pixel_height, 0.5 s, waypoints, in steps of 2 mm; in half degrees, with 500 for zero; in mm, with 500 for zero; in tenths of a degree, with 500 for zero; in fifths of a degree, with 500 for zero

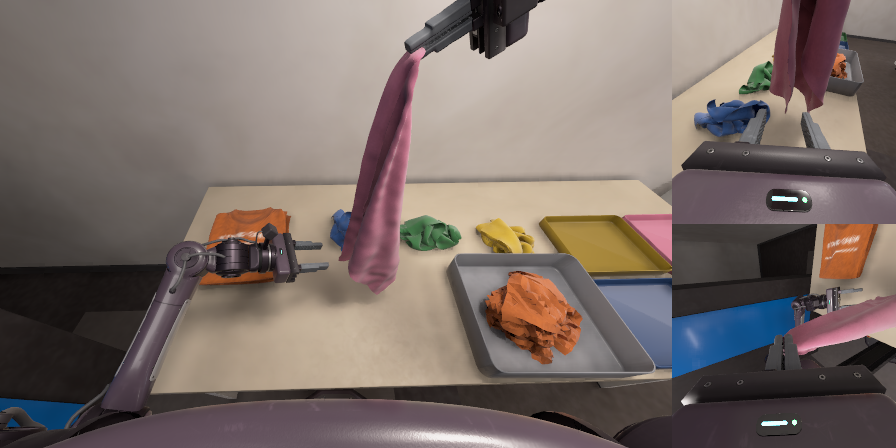R 103 91 365, -85 50 -16, 49 87 8, 2. L -40 522 328, 88 39 28, 29 4 -96, 50. Base. Head 0 50. Camera 756, 0 77 64, 100 0 0

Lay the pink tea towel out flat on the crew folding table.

R416046333500500500498 L322255116497499498503
